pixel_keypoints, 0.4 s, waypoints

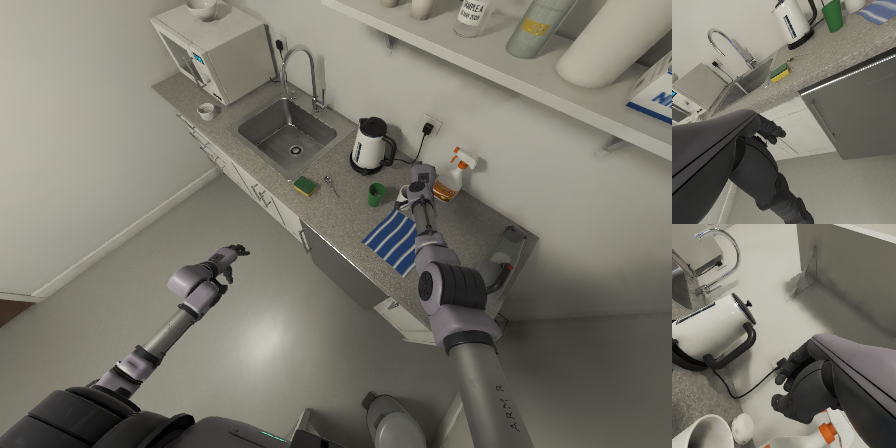R 307 -183 847, 32 -20 93, -8 -98 -18, 12, tips 15 33 124, 22 61 125, 5 60 125, -11 40 66, -27 38 59. L -367 158 839, 0 43 90, -29 86 -41, 96, tips 15 12 123, 26 -105 124, 5 -106 125, -16 -106 122, -40 -102 103. Base. Camera 899, 0 -43 -90

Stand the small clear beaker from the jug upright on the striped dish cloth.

R597437487591445492590432495t500500500i500499500m500500500r500500499l500500500 L387547500 B500500500
